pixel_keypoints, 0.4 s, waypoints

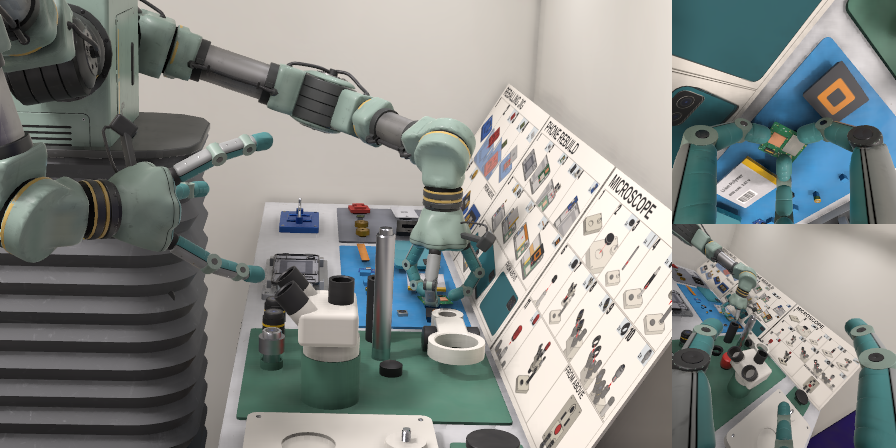R -108 -24 1212, 80 -6 60, 60 19 -78, 142, tips 0 -82 147, 71 41 147, -71 41 147. L 156 119 1721, -2 97 25, -30 24 -92, 33, tips 0 24 132, 21 -12 132, -21 -12 132. Base. Camera 1313, 3 -97 -25

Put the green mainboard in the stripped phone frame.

R300474500363447500441486500 L604502500598619506603610495t500497500i495503500m504503500 B500500500
